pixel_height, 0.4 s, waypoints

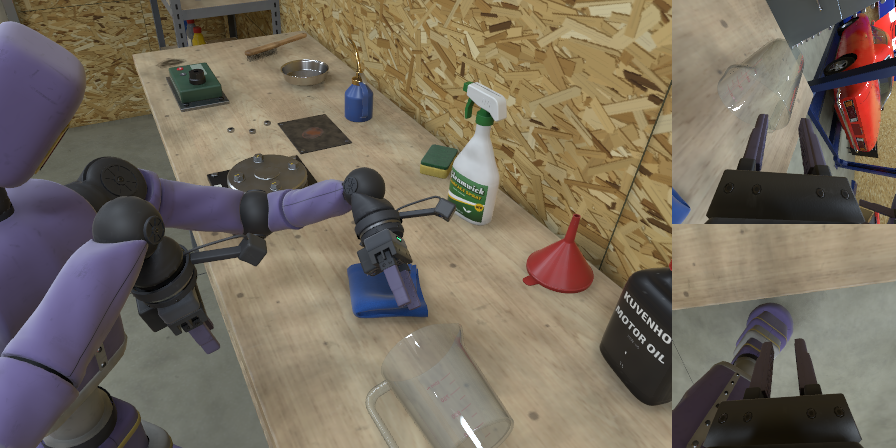R -157 485 429, 25 96 12, 40 1 -92, 22. L 93 523 523, 31 46 -84, -44 -71 -55, 33. Camera 659, 0 60 80, 100 1 0

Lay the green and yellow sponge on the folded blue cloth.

R205332174 L409306126451477541507
